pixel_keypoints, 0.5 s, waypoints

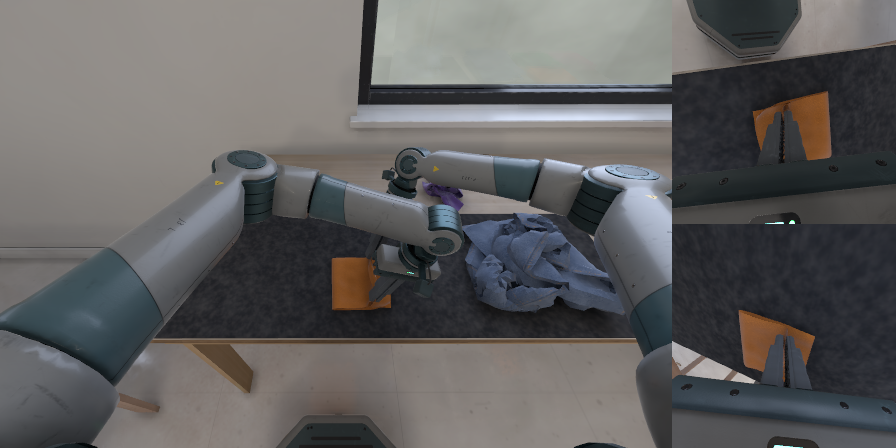R 96 79 745, -31 83 46, 94 21 25, 4. L 96 171 670, -33 62 71, -94 -22 -25, 3. Base. Head 0 49. Camera 659, 0 -66 -76

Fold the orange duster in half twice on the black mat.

R554491508534545509539547507 L564571511536606511543608508 B500500500
